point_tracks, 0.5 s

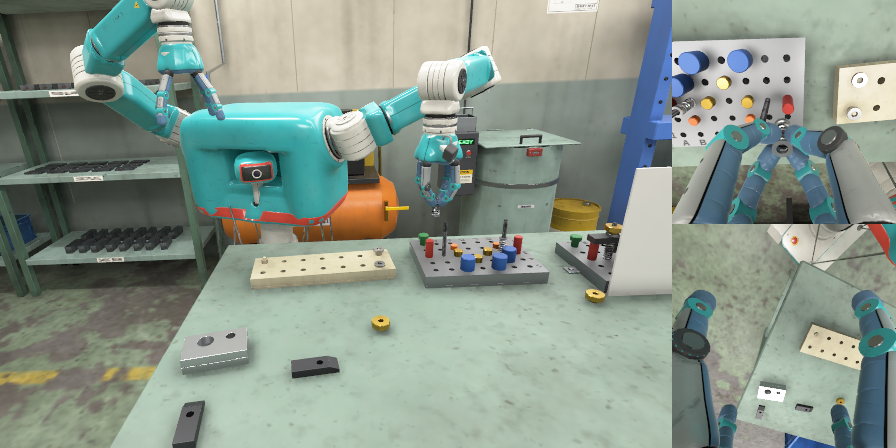R -288 -215 784, 4 93 36, 93 9 -35, 126, tips 0 -73 123, 72 0 123, 0 72 123, -72 0 123. L 193 -48 771, 4 93 36, -72 28 -64, 9, tips 0 10 123, 12 0 123, 0 -13 123, -11 0 123. Base. Camera 395, -4 -93 -36
0: (176.7, 46.7, 0.740)
1: (158.9, 113.5, 0.809)
2: (219.1, 113.5, 0.759)
3: (0.000, -0.073, 0.123)
4: (0.072, 0.000, 0.123)
5: (0.000, 0.072, 0.123)
6: (-0.072, 0.000, 0.123)
10: (438.2, 135.1, 0.728)
11: (430.5, 199.8, 0.762)
12: (439.1, 196.2, 0.781)
13: (0.000, 0.010, 0.123)
14: (0.012, 0.000, 0.123)
15: (0.000, -0.013, 0.123)
16: (-0.011, 0.000, 0.123)
base: (0.000, 0.000, 0.000)

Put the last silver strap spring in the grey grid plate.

0: (176.7, 46.9, 0.740)
1: (158.9, 113.7, 0.809)
2: (219.1, 113.6, 0.758)
10: (450.3, 138.7, 0.740)
11: (443.6, 201.7, 0.777)
12: (448.9, 199.2, 0.790)
13: (0.000, 0.000, 0.118)
14: (-0.002, 0.000, 0.115)
15: (0.000, 0.003, 0.114)
16: (0.003, 0.000, 0.115)
